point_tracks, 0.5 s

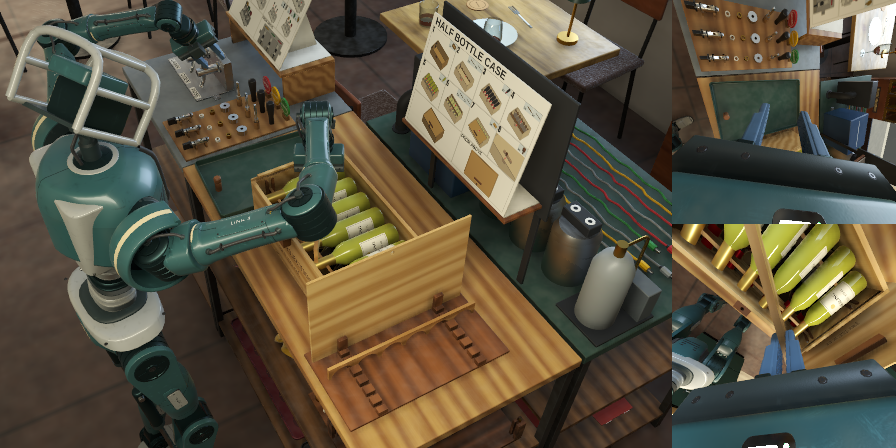R -35 -77 1695, 3 74 67, 100 1 -5, 7. L -331 -442 1958, 36 30 88, 89 -41 -22, 40. Base. Camera 1483, 0 -70 -72
0: (317.7, 148.0, 1.614)
1: (314.2, 189.8, 1.696)
2: (325.8, 189.9, 1.694)
10: (187.5, 34.4, 1.852)
11: (221.1, 52.8, 1.951)
12: (202.0, 63.1, 1.965)
base: (0.000, 0.000, 0.000)

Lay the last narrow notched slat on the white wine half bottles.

0: (302.4, 164.4, 1.692)
1: (299.2, 201.0, 1.779)
2: (306.6, 198.4, 1.786)
10: (187.5, 34.3, 1.852)
11: (221.1, 52.7, 1.951)
12: (202.0, 63.1, 1.964)
